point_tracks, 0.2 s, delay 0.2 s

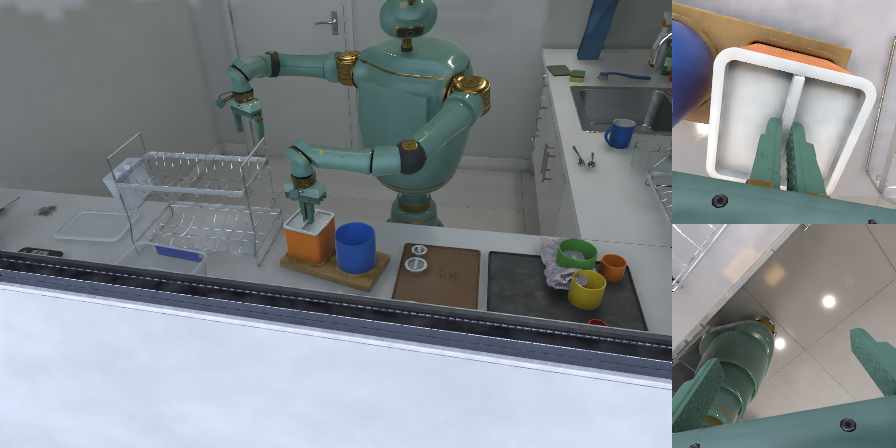R -294 -313 1760, 7 82 57, -71 -36 60, 110. L -81 -15 1504, 7 82 57, -89 -21 41, 7. Base. Camera 994, -7 -82 -57
0: (243.5, 98.9, 1.691)
1: (261.4, 137.1, 1.721)
2: (238.3, 127.5, 1.799)
10: (303.3, 182.4, 1.436)
11: (303.7, 216.8, 1.510)
12: (311.6, 218.7, 1.499)
base: (0.000, 0.000, 0.000)

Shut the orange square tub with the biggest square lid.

0: (243.6, 98.8, 1.691)
1: (261.5, 137.1, 1.721)
2: (238.4, 127.4, 1.799)
10: (303.4, 184.6, 1.441)
11: (304.7, 219.0, 1.513)
12: (310.6, 220.4, 1.505)
